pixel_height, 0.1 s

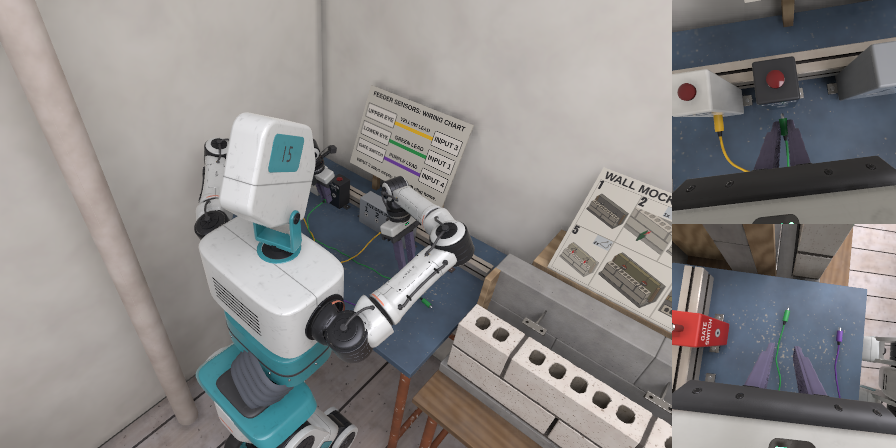R 223 1014 980, 20 96 -21, -71 0 -70, 35. L -31 1065 1376, 21 96 21, 73 -1 -69, 13. Base. Camera 1130, 0 66 75, 100 0 0

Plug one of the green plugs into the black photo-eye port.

R406263116500500500500 L326197065500500500487 B500500500
